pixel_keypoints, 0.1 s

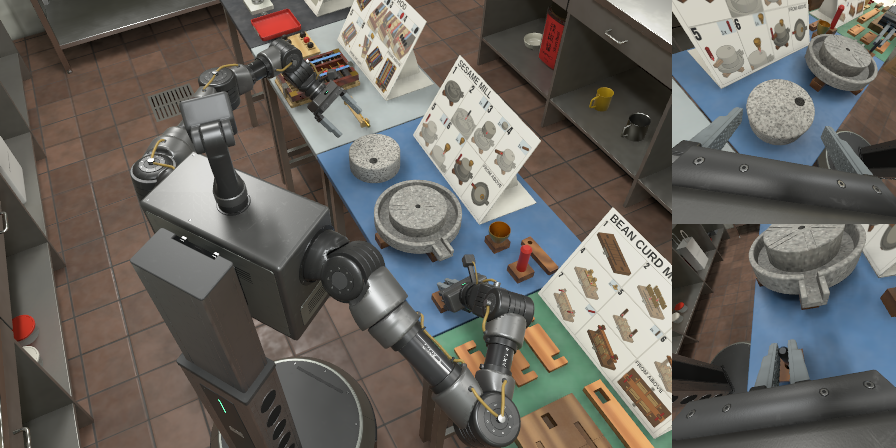R 276 154 1528, -32 -9 94, 87 -41 25, 13. L 36 -312 1844, 72 67 17, -52 68 -51, 110. Base. Camera 1370, -8 -64 -77

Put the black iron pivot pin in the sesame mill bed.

R629573494601563495608558493 L482304500 B500500500
